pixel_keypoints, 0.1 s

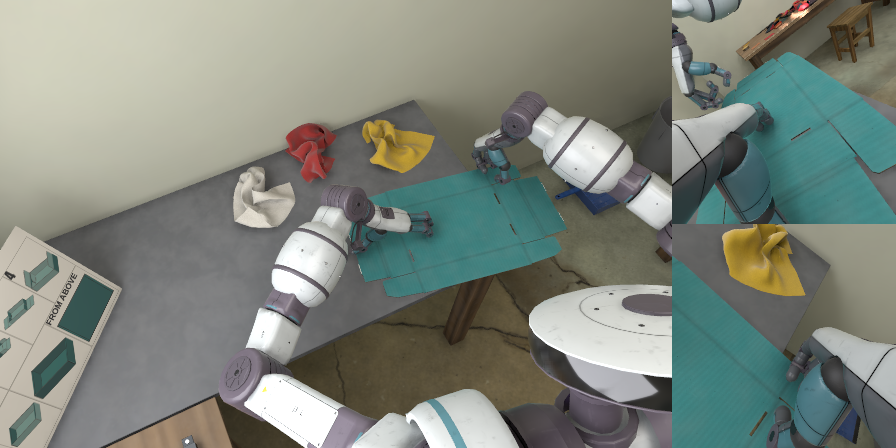R 429 -128 1499, 22 79 57, -37 -47 80, 24, tips 24 27 133, 25 89 135, 8 55 93. L 147 53 1447, 5 52 85, -96 25 -10, 119, tips 21 44 130, 30 -160 131, 6 -161 131. Base. Camera 2007, -4 -52 -85

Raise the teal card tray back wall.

R652371500658433502650425498t500500500i500500500m500500500 L558493502530538502580519502t500498501i500499500m500503502 B500500500
